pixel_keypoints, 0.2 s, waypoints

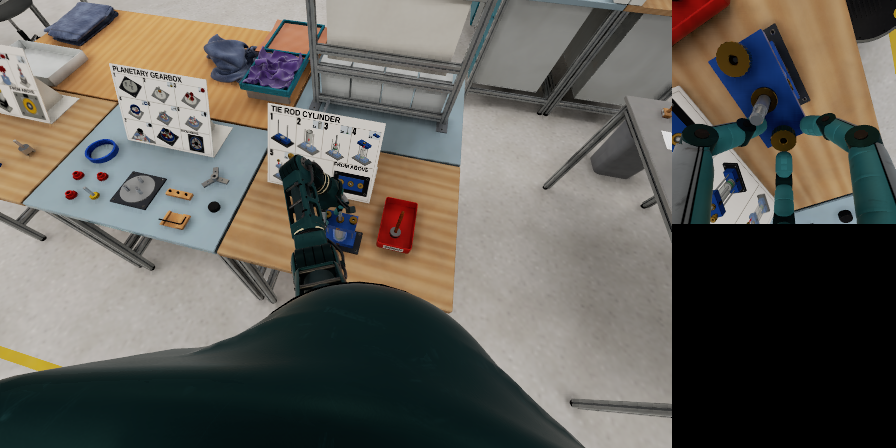R -27 -31 895, 1 49 87, -95 27 -15, 40, tips 0 -29 152, 24 14 152, -25 14 152. Base. Camera 1720, 0 -50 -87

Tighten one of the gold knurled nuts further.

R489450498501478501481489497t500500500i500500500m499500500 B500500500
